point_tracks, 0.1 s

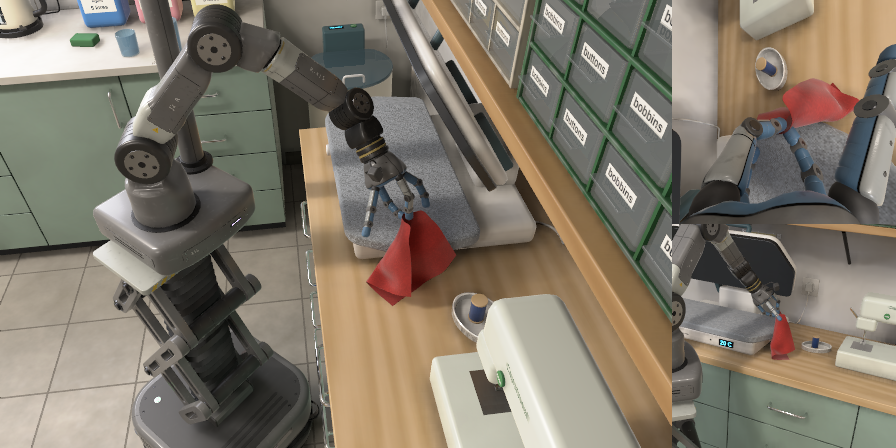R 137 -18 1100, 47 87 14, -47 12 87, 0, tips 0 -5 122, 100 0 105, 0 7 122, -52 0 123. Camera 897, -3 -74 -67
0: (376.7, 159.2, 1.084)
1: (408.4, 213.2, 1.091)
2: (402.4, 214.6, 1.109)
3: (0.000, -0.005, 0.122)
4: (0.100, 0.000, 0.105)
5: (0.000, 0.007, 0.122)
6: (-0.052, 0.000, 0.123)

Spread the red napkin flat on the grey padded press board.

0: (378.6, 159.8, 1.107)
1: (413.8, 209.9, 1.115)
2: (407.7, 212.0, 1.132)
3: (0.000, -0.001, 0.119)
4: (0.099, 0.000, 0.106)
5: (0.000, -0.001, 0.117)
6: (-0.053, 0.000, 0.123)
